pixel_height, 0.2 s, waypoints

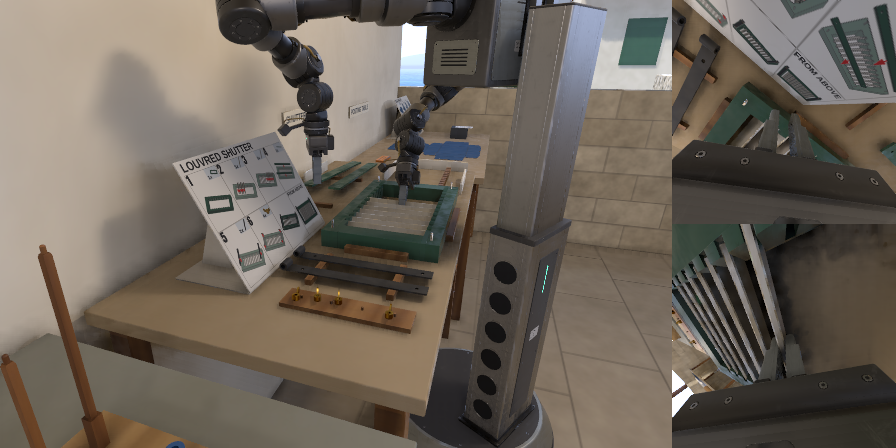R 204 416 1209, -16 82 -55, 28 57 77, 7. L -52 287 1068, 0 100 0, -14 0 99, 15. Base. Camera 446, 0 37 93, 100 0 0

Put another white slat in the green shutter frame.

R401205031500500500514 L316177159500500500500 B500500500
